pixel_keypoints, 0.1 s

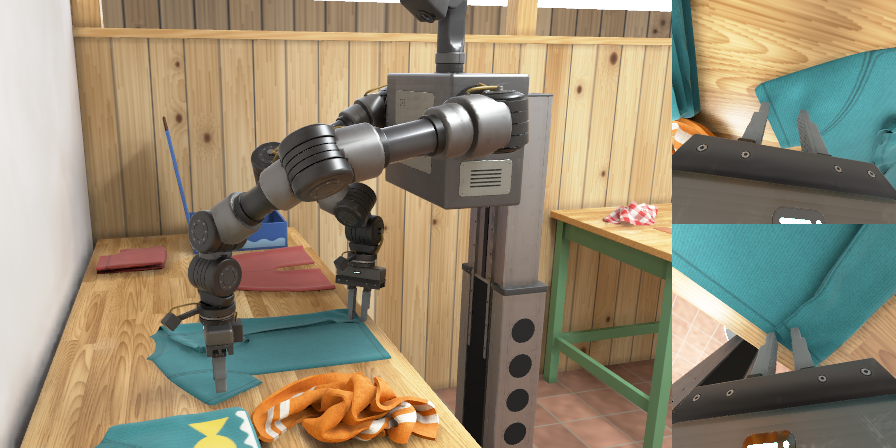R 52 218 1492, -7 99 10, -91 -11 40, 20. L -218 291 1165, 0 97 24, -26 -23 94, 40. Base. Camera 590, 0 -97 -24

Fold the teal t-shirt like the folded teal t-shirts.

R530563493534639493519635492 L381641500 B500500500
